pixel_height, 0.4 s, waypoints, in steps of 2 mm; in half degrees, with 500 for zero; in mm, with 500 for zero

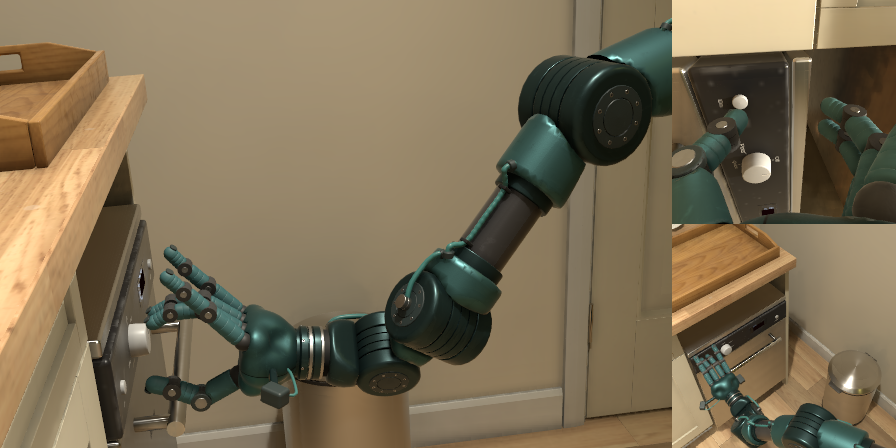R -217 432 826, -98 -15 -12, 15 -99 2, 62, tips 0 -42 145, 35 100 131, 12 39 147, -12 39 147, -35 100 132. Camera 1113, -2 34 94, 100 6 0

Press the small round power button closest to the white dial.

R153351340500500500501t500500500i500503498m500501500r500501500l500503497
